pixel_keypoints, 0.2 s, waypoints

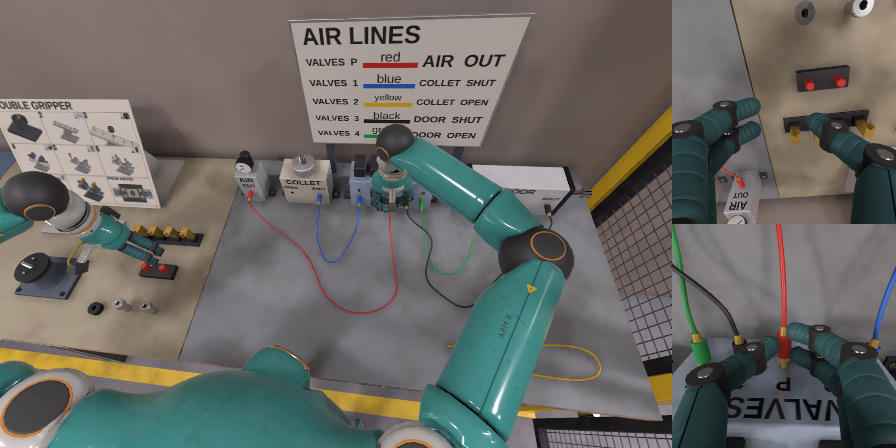R 137 -50 808, 11 43 90, -99 2 12, 6, tips 0 -12 145, 12 10 147, -12 11 146. L -408 62 672, 11 44 89, -96 -20 21, 40, tips 0 29 145, 12 -28 147, -12 -28 146. Base. Camera 732, -8 -53 -85

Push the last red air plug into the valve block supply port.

R555428503557467503550467502t500505498i500494497m500497499 L263507500296538499317546501t500500500i500499500m500500500
